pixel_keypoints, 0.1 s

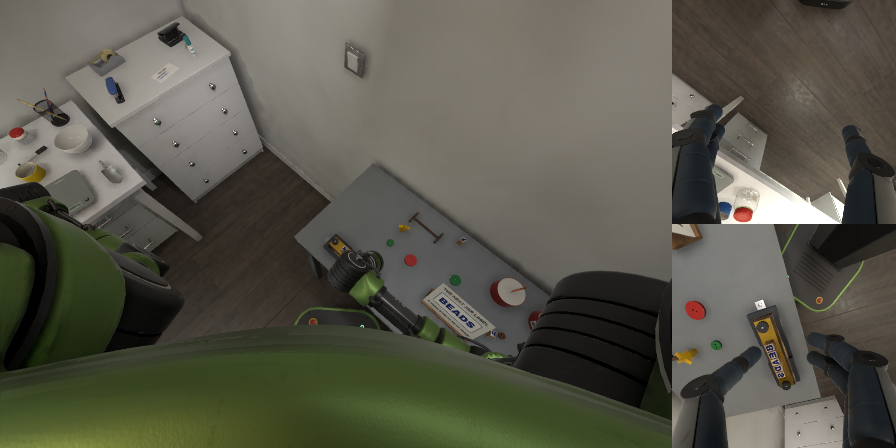R 88 160 842, 1 39 92, -83 52 -21, 49, tips 0 -34 145, 12 33 146, -12 33 146. L -721 99 790, 0 39 92, -8 92 -39, 126, tips 0 75 145, 12 -74 147, -12 -74 147. Base. Camera 1029, 0 -39 -92

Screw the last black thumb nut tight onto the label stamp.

done
